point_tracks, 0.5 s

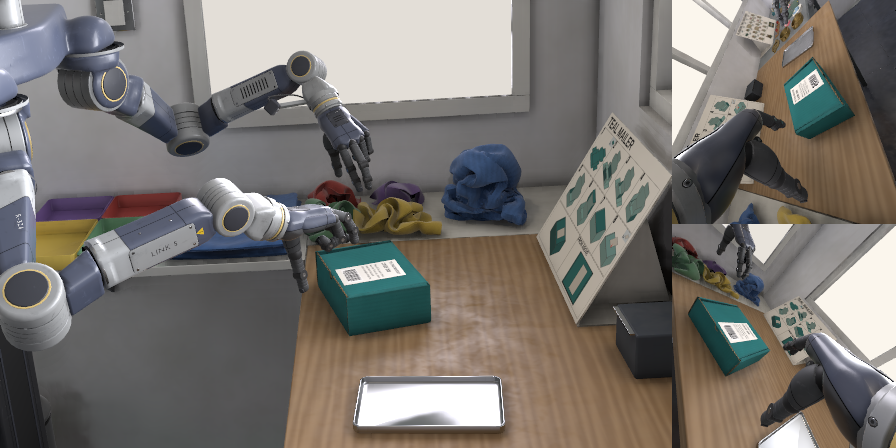R -16 58 1665, 41 76 51, 61 -64 46, 96, tips 15 -12 123, 23 105 124, 6 106 125, -10 40 66, -21 39 60. L 29 -91 2062, 26 89 38, -41 -25 88, 96, tips 15 12 123, 23 -102 126, 7 -106 125, -10 -40 66, -21 -40 59. Base. Camera 810, -6 -94 -34
0: (293.1, 201.7, 1.604)
1: (302.4, 283.6, 1.638)
2: (347.4, 235.9, 1.692)
3: (0.015, -0.012, 0.123)
4: (0.023, 0.105, 0.124)
5: (0.006, 0.106, 0.125)
6: (-0.010, 0.040, 0.066)
7: (-0.021, 0.039, 0.060)
10: (333.7, 120.8, 2.017)
11: (337.6, 170.9, 2.113)
12: (362.3, 183.4, 2.011)
13: (0.015, 0.012, 0.123)
14: (0.023, -0.102, 0.126)
15: (0.007, -0.106, 0.125)
16: (-0.010, -0.040, 0.066)
17: (-0.021, -0.040, 0.059)
base: (0.000, 0.000, 0.000)

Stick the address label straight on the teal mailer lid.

0: (293.6, 201.8, 1.601)
1: (302.9, 283.8, 1.636)
2: (347.1, 235.8, 1.691)
5: (0.006, 0.107, 0.126)
10: (334.6, 120.9, 2.017)
11: (338.4, 170.9, 2.113)
12: (363.0, 183.5, 2.011)
14: (0.024, -0.106, 0.124)
15: (0.006, -0.107, 0.125)
